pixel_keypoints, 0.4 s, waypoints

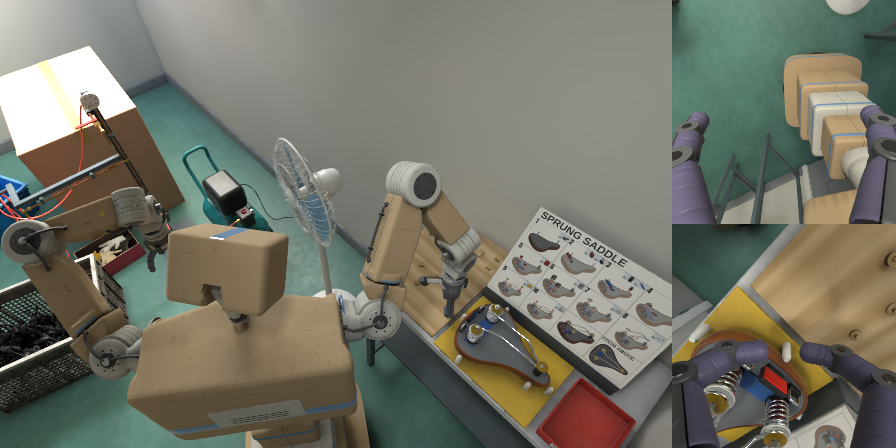R 320 233 1176, 7 64 77, 9 -77 63, 23, tips 0 -20 130, 0 20 130. L -456 117 1159, 6 63 77, 99 -14 3, 126, tips 0 75 146, 0 -74 147. Base. Camera 1203, -7 -63 -77

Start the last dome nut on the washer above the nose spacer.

R579558576581597572569582570t500500500i500500500 L326522500367554500317565500 B500500500
